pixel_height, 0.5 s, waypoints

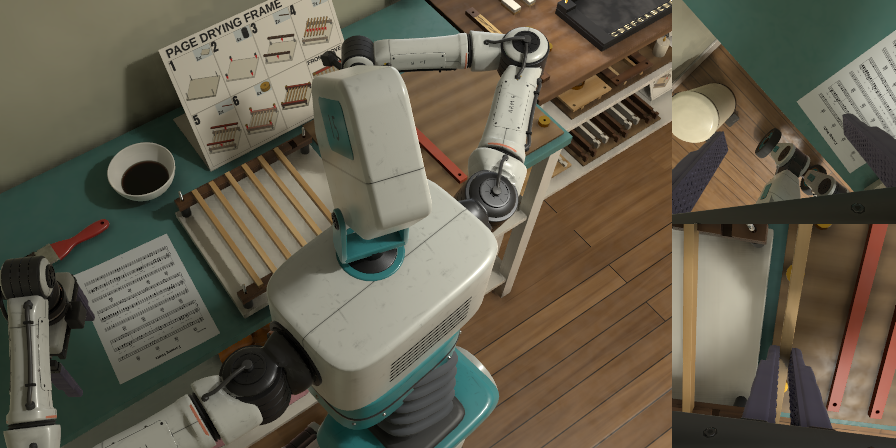R 24 1299 1050, 0 100 0, 83 0 56, 11. L -458 1224 542, 0 100 0, -2 0 100, 128. Base. Camera 1438, -1 84 55, 100 2 0

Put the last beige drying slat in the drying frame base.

R324166127500500501496 L079351213 B500500500
